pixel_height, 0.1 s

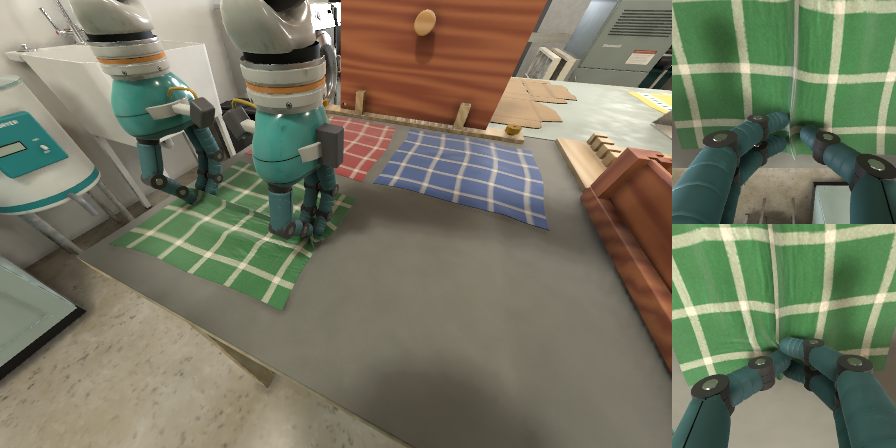R -36 204 198, 1 100 1, 46 -2 89, 0, tips 0 -3 141, 12 5 144, -12 5 144. L -208 202 286, 0 100 1, -46 1 -89, 11, tips 0 23 146, 12 -4 147, -12 -5 147. Base. Head 25 45. Camera 220, 0 71 71, 100 0 0

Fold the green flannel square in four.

R307227016500500500500t500513493i500488494m500488494 L200186016500500500492t500493497i500505497m500504498 B500500500 E499500
